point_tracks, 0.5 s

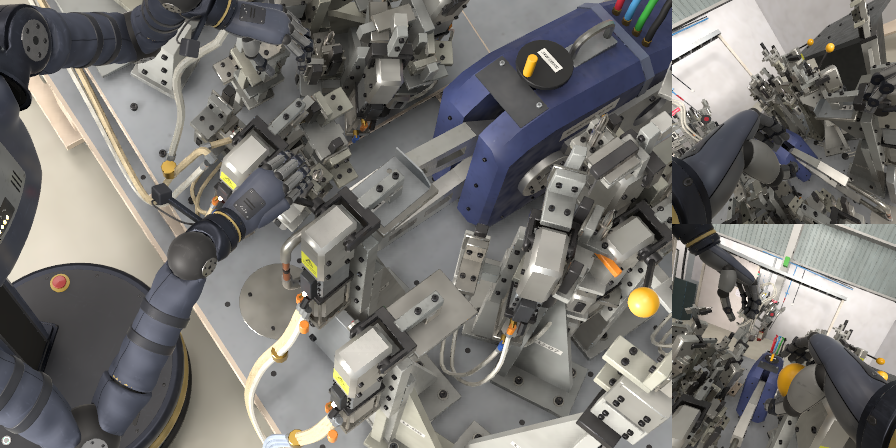R -100 -77 1584, 24 -24 94, 69 -63 -35, 71, tips 15 2 124, 21 88 125, 4 89 125, -12 89 121, -27 89 109. L -84 -257 1613, 27 50 82, -96 10 26, 36, tips 15 -21 124, 21 -72 125, 4 -73 125, -13 -73 121, -28 -75 110. Camera 2157, 2 -42 -91
0: (248.6, 191.1, 1.472)
1: (254.2, 193.3, 1.600)
2: (292.0, 156.7, 1.568)
3: (0.015, 0.002, 0.124)
4: (0.021, 0.088, 0.125)
5: (0.004, 0.089, 0.125)
6: (-0.012, 0.089, 0.121)
7: (-0.027, 0.089, 0.109)
10: (259.1, 17.3, 1.514)
11: (267.4, 68.8, 1.620)
12: (299.9, 64.1, 1.605)
13: (0.015, -0.021, 0.124)
14: (0.021, -0.072, 0.125)
15: (0.004, -0.073, 0.125)
16: (-0.013, -0.073, 0.121)
17: (-0.028, -0.075, 0.110)

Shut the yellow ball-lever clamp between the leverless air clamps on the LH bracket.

0: (257.2, 182.8, 1.469)
1: (264.0, 184.1, 1.595)
2: (296.0, 153.4, 1.571)
3: (0.014, 0.019, 0.125)
4: (0.021, 0.087, 0.125)
5: (0.004, 0.088, 0.125)
7: (-0.027, 0.091, 0.109)
10: (261.7, 16.0, 1.518)
11: (269.6, 67.7, 1.624)
12: (302.1, 63.0, 1.610)
